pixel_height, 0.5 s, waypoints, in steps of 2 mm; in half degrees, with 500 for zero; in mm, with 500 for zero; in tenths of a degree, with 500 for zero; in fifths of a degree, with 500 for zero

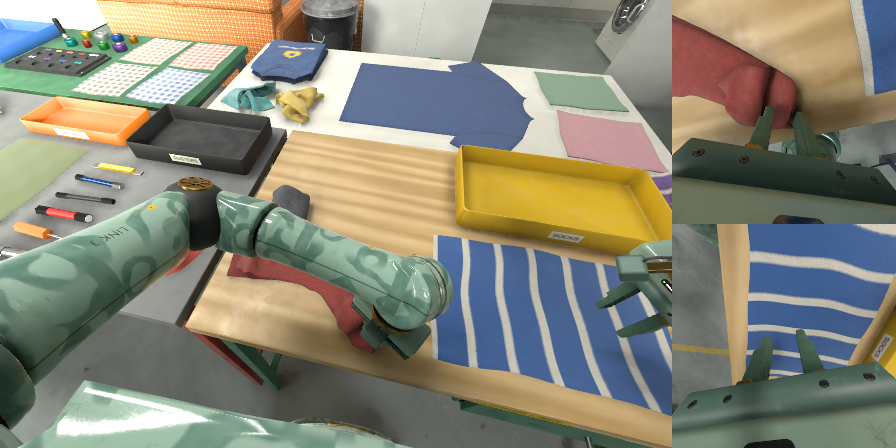R 421 423 156, 0 100 0, -14 0 99, 33. L 72 521 162, -8 99 7, 70 11 -70, 27. Base. Head 10 52. Camera 1404, 0 79 62, 100 0 0

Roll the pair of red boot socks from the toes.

R617315491500500500500 L374335433500500500500 B500500500
